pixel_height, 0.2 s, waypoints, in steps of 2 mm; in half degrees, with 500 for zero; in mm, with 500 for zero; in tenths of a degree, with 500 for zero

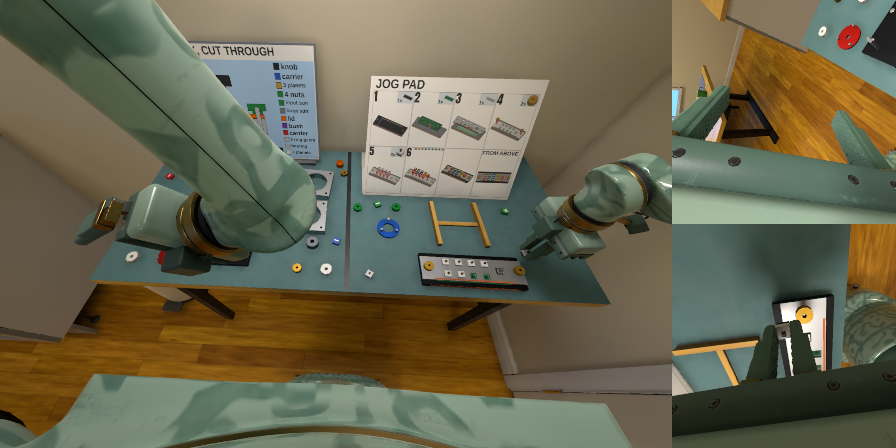R 425 468 247, -1 100 1, 3 1 -100, 14. L -232 266 145, -85 53 7, 53 83 17, 110. Base. Camera 1313, 0 83 56, 100 0 0

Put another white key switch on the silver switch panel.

R511258422500505500486 L150247523
